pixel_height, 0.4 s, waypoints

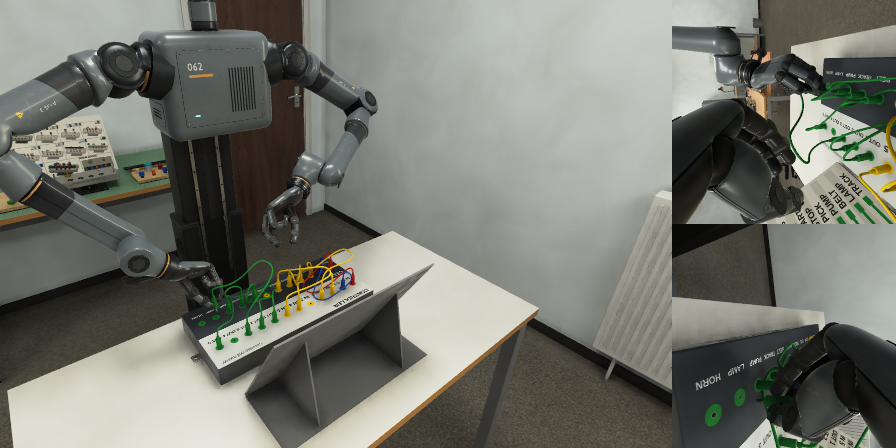R -302 653 817, 54 81 -22, 36 1 93, 5, tips 17 35 123, 24 57 125, 6 56 124, -14 43 56. L -122 520 898, 24 67 -70, 95 0 32, 23, tips 16 -27 124, 25 -66 125, 6 -66 125, -13 -40 67. Base. Camera 763, 1 46 89, 100 -2 0

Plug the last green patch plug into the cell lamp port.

R212303096500500500495t501509497i500496499m500495498r500500500 L284239243500500500499t500500500i500500500m500499500r500500500 B500500500
